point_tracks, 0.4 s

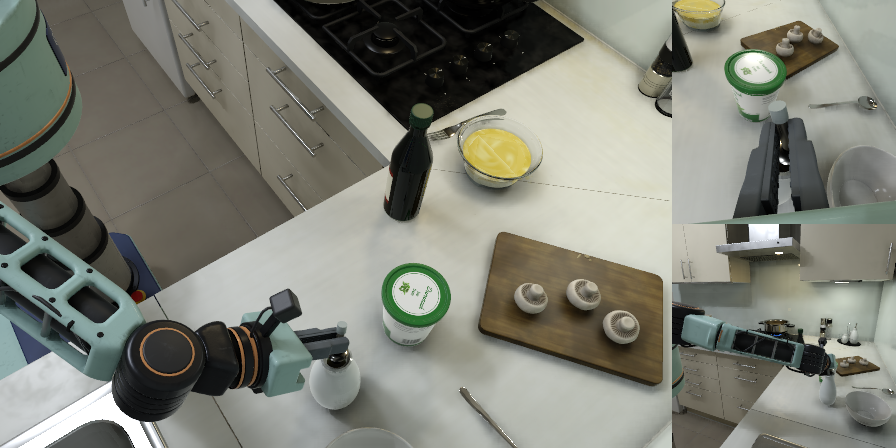R 16 138 662, 81 -1 59, 52 48 -70, 8. Camera 794, 3 -55 -83
0: (259.7, 352.1, 0.592)
1: (342.2, 329.8, 0.672)
2: (354.4, 344.2, 0.653)

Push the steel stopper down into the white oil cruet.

0: (262.2, 358.8, 0.611)
1: (343.7, 338.3, 0.689)
2: (352.3, 348.6, 0.675)
